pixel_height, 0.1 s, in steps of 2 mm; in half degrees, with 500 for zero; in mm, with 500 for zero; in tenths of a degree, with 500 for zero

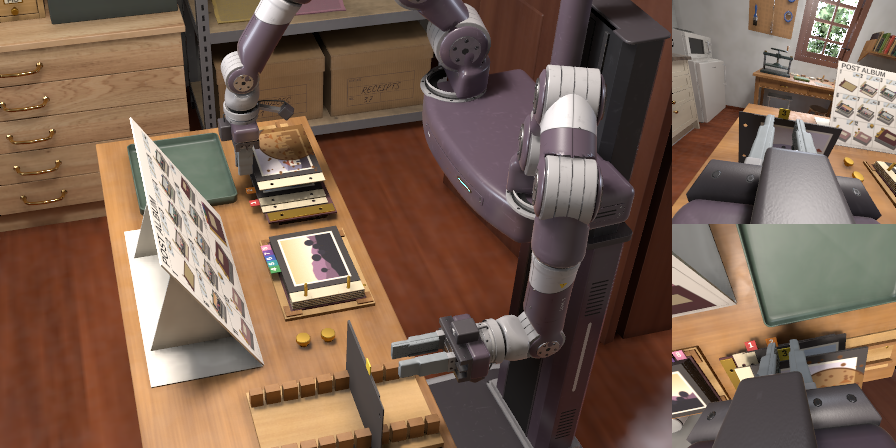R -168 1191 1657, -1 100 7, -27 -7 96, 18. L 119 1110 1048, -97 1 -26, -26 -1 97, 28. Base. Camera 2129, 1 63 78, 100 -2 0

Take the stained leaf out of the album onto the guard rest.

R241157468503501500482 L402358509500500500500 B500500500
